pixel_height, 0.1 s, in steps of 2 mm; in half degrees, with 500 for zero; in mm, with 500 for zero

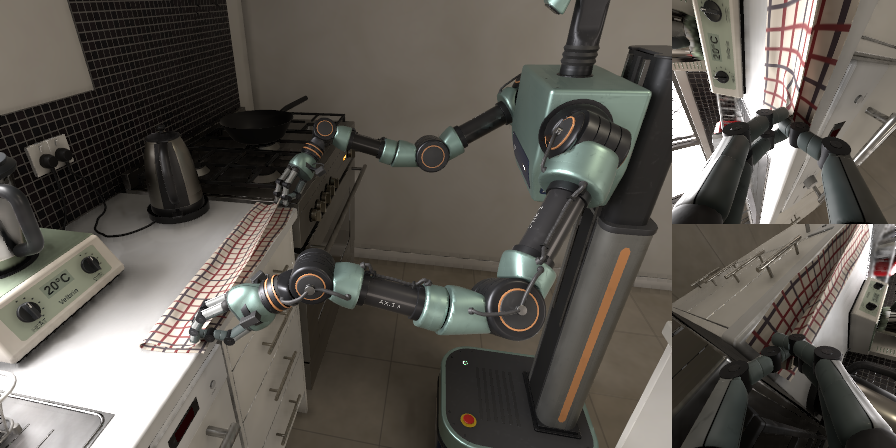R -162 499 1036, -51 65 -57, -44 -76 -48, 0, tips 0 1 143, 12 -5 144, -12 6 148. L -249 505 528, -87 50 0, 50 87 0, 0, tips 0 3 144, 12 -3 148, -12 0 146. Camera 1432, -1 49 87, 100 2 0

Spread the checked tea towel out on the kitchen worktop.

R282200466t500498499i500507500m500497496 L200331463500500500500t500499497i500501496m500498498
